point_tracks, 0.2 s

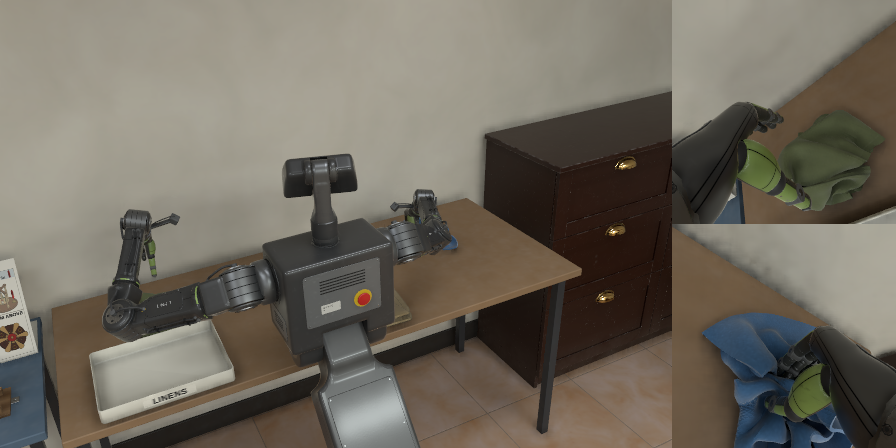R 285 34 2395, 6 87 49, -18 -47 86, 24, tips 15 14 125, 21 55 127, 4 50 127, -13 53 123, -28 49 109. L -562 123 1917, 6 89 45, 41 39 -82, 96, tips 15 12 123, 21 -106 124, 4 -106 125, -13 -107 122, -28 -104 102. Base. Camera 1166, -6 -89 -45
0: (410.2, 203.9, 2.337)
1: (411.9, 234.8, 2.376)
2: (408.6, 229.2, 2.414)
3: (0.015, 0.014, 0.125)
4: (0.021, 0.055, 0.127)
5: (0.004, 0.050, 0.127)
6: (-0.013, 0.053, 0.123)
7: (-0.028, 0.049, 0.109)
10: (141.7, 228.5, 1.863)
11: (152.9, 272.2, 1.869)
12: (146.5, 255.2, 1.965)
13: (0.015, 0.012, 0.123)
14: (0.021, -0.106, 0.124)
15: (0.004, -0.106, 0.125)
16: (-0.013, -0.107, 0.122)
17: (-0.028, -0.104, 0.102)
base: (0.000, 0.000, 0.000)

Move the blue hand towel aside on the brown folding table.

0: (410.3, 204.1, 2.337)
1: (411.3, 234.0, 2.383)
2: (409.2, 230.4, 2.408)
3: (0.015, 0.025, 0.124)
4: (0.021, 0.049, 0.125)
5: (0.004, 0.047, 0.126)
6: (-0.013, 0.047, 0.122)
7: (-0.027, 0.049, 0.109)
